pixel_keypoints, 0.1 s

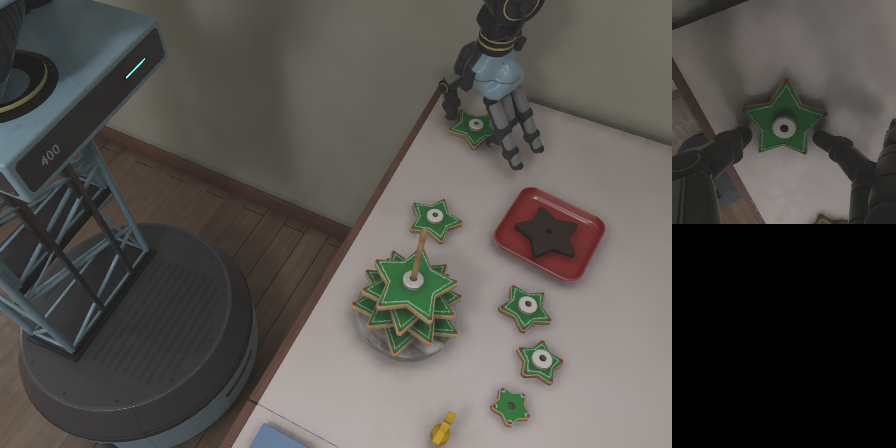R 262 -191 1035, 0 58 81, 68 60 -43, 73, tips 0 -51 176, 30 122 159, 0 46 178, -30 121 160. Camera 759, 0 -58 -81

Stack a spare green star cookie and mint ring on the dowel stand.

R649276502617334501653369503t500503500i500503498m500499500r500504496
